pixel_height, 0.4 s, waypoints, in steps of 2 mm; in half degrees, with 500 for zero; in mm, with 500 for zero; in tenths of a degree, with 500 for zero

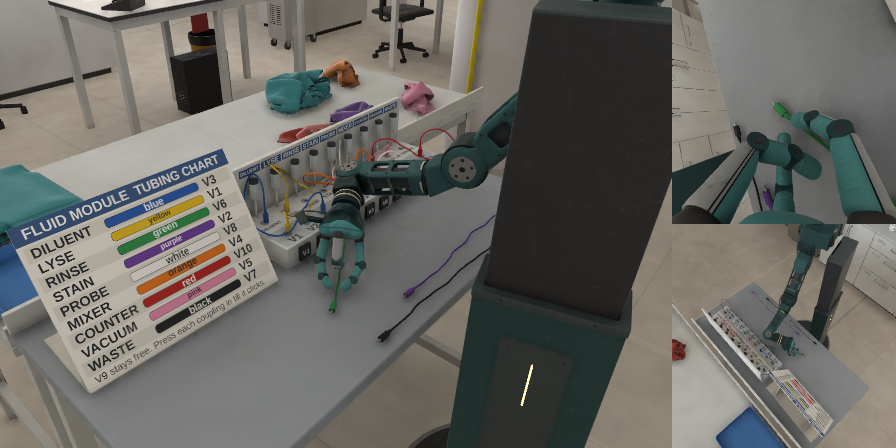R -2 704 880, -12 77 -63, 15 64 75, 28, tips 0 30 106, 16 9 152, -16 9 152. Base. Camera 1625, 0 54 84, 100 0 0

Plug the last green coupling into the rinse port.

R335284459500501500499t500500499i500500499m500500500 B500500500
